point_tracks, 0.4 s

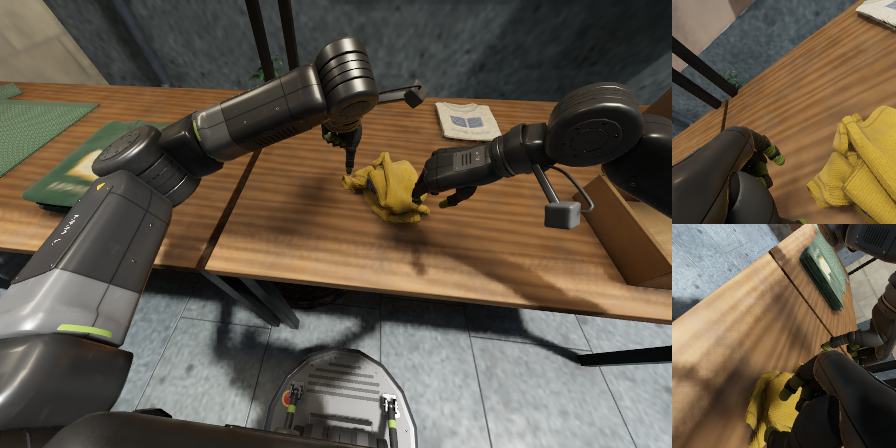R 186 -43 438, 7 34 94, -98 -15 12, 18, tips 15 23 124, 15 70 125, 6 43 74, -10 41 66, -21 39 60. L 26 -154 504, 2 57 82, 5 82 -57, 43, tips 15 -7 125, 15 -87 125, 6 -43 74, -10 -40 66, -21 -39 60. Base. Camera 1250, -2 -57 -82
0: (457.8, 164.9, 0.325)
1: (440.5, 202.1, 0.435)
2: (420.4, 199.5, 0.440)
3: (0.015, 0.023, 0.124)
4: (0.015, 0.070, 0.125)
5: (0.006, 0.043, 0.074)
6: (-0.010, 0.041, 0.066)
7: (-0.021, 0.039, 0.060)
10: (348.2, 100.4, 0.406)
11: (347.8, 164.1, 0.486)
12: (345.4, 146.1, 0.522)
13: (0.015, -0.007, 0.125)
14: (0.015, -0.087, 0.125)
15: (0.006, -0.043, 0.074)
16: (-0.010, -0.040, 0.066)
17: (-0.021, -0.039, 0.060)
base: (0.000, 0.000, 0.000)

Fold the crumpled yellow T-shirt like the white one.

0: (443.9, 180.0, 0.354)
1: (429.8, 210.7, 0.465)
2: (411.1, 209.1, 0.468)
3: (0.015, 0.024, 0.124)
10: (356.4, 118.0, 0.439)
11: (354.8, 174.8, 0.520)
12: (352.1, 157.0, 0.556)
14: (0.015, -0.087, 0.126)
15: (0.006, -0.044, 0.074)
